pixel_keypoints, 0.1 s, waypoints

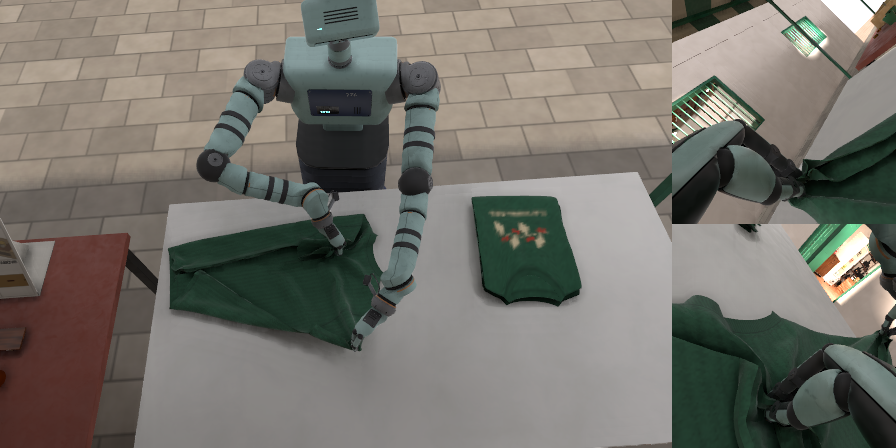R 6 78 1412, 5 52 85, 56 69 -45, 0, tips 11 31 105, 18 41 105, 4 43 106. L 51 312 1168, -26 79 56, 53 -37 77, 0, tips 12 -31 106, 18 -41 105, 6 -43 107. Base. Camera 1284, -4 -50 -87

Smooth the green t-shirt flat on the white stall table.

R499507500t504523491i497486493m500491495 L532631499520675500517682500t503473488i497515493m498511494 B500500500
